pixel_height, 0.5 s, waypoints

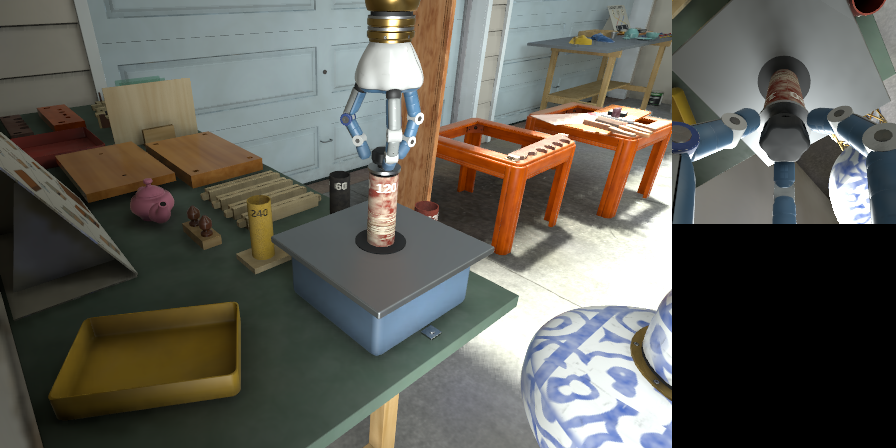R 69 212 612, 0 100 0, 90 0 -43, 42, tips 0 -29 146, 25 14 147, -25 15 147. Camera 357, 0 47 88, 100 0 0

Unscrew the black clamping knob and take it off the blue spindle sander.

R384152145500500500477t500509499i491495498m509494498
